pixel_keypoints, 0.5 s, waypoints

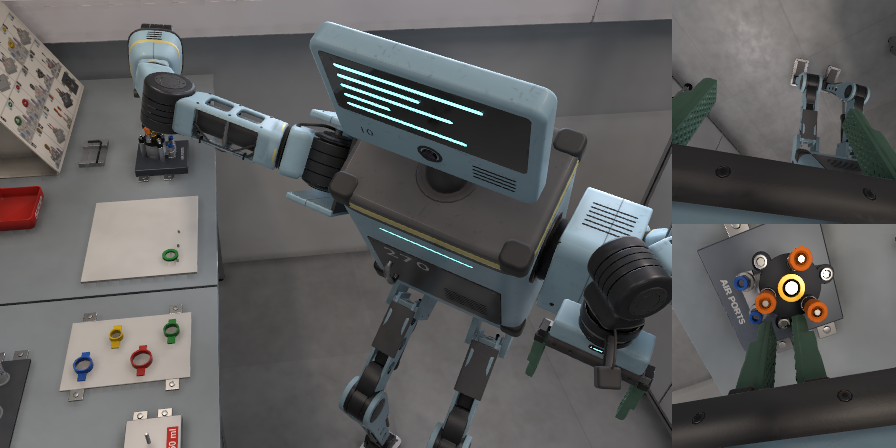R -431 -244 1558, -10 86 50, -99 -6 -10, 16. L 319 215 838, -3 75 66, -85 -37 38, 110. Base. Camera 951, 3 -75 -66

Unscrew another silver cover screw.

R324281499329353494325350504 L766654500 B500500500
